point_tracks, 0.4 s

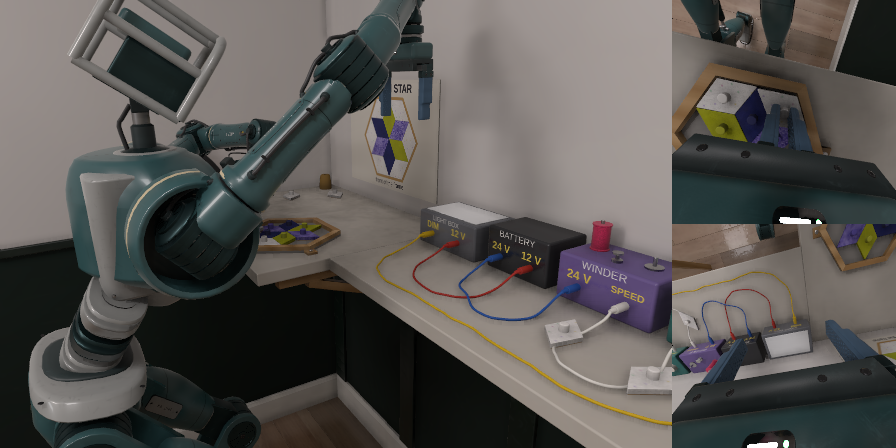R 130 -215 947, 3 96 29, -49 -24 84, 110. L -198 -7 1181, -15 97 19, -47 -24 85, 13. Base. Camera 373, -3 -96 -29
0: (403.5, 43.7, 0.912)
1: (424.6, 112.2, 0.893)
2: (383.6, 108.8, 1.002)
10: (257.9, 170.3, 1.157)
11: (249.5, 218.5, 1.194)
12: (253.9, 221.8, 1.167)
base: (0.000, 0.000, 0.000)

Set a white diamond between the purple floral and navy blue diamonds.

10: (257.8, 173.8, 1.159)
11: (249.7, 222.0, 1.195)
12: (253.6, 225.0, 1.170)
